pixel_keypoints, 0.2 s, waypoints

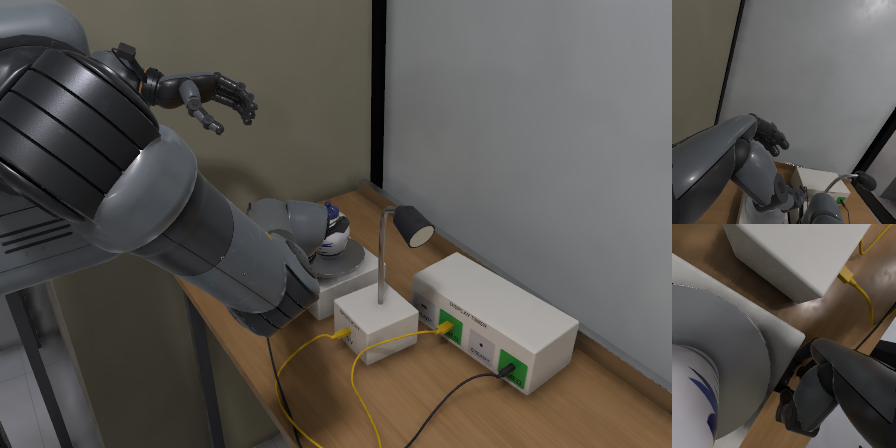R -101 128 1198, -43 14 89, 15 98 -8, 0, tips 15 36 107, 25 54 110, 6 45 63, -14 43 57. L -174 -182 1050, 71 67 -20, -65 52 -56, 57, tips 17 -10 124, 27 -83 125, 6 -84 125, -16 -84 121. Base. Camera 766, -2 -86 -52

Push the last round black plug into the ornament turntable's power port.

R476589504450585504453604504t508518490i499479482m500500501r500500500 L351273501380355500415324503t500500500i500500500m500500500r500500500 B500500500
